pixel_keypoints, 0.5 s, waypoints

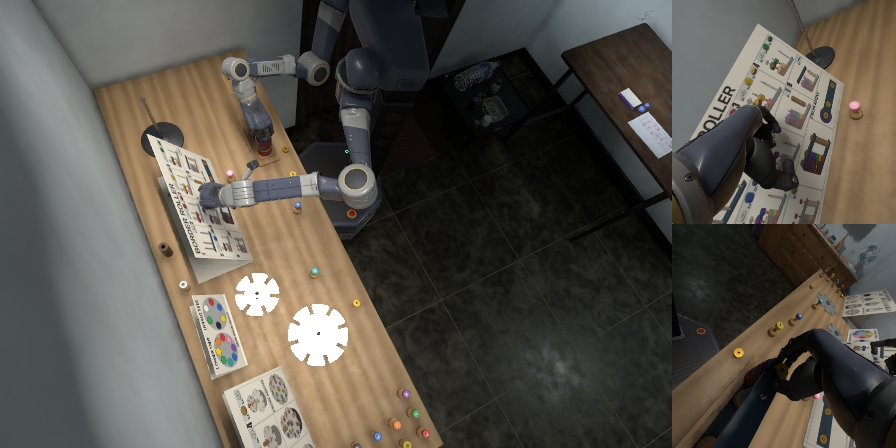R -253 -322 1436, -13 35 93, 60 77 -21, 22, tips 15 28 125, 24 65 126, 6 65 126, -9 41 66, -21 39 59. L -363 -70 1288, -12 32 94, 92 39 -2, 28, tips 16 -17 107, 16 -77 108, 6 -43 74, -10 -40 66, -21 -39 59. Base. Camera 1393, 13 -35 -93

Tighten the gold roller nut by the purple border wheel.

R425330500425356499428364501t501512496i499493499m500493498r500500497l500500498 L378442500390469500378462500t500500500i500500499m500500500r500500500l500501500 B500500500
